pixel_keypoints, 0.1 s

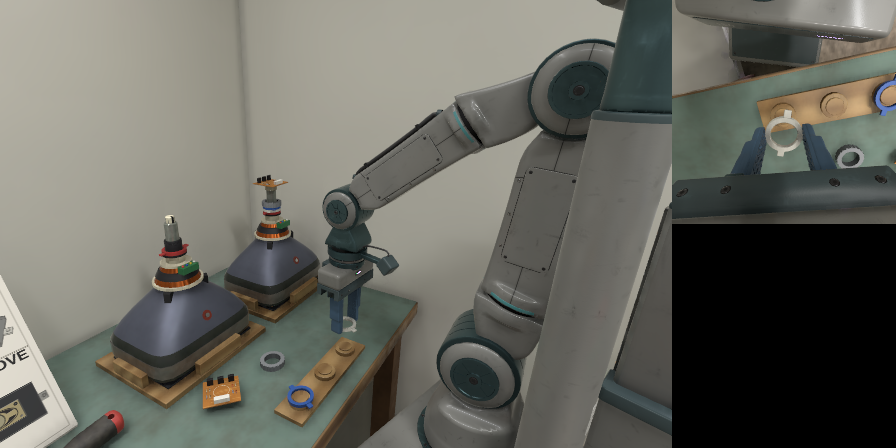R 17 180 717, -2 94 34, -60 26 -76, 41. Camera 1247, 2 -94 -33

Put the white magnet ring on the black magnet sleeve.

R501518478509601474489617483
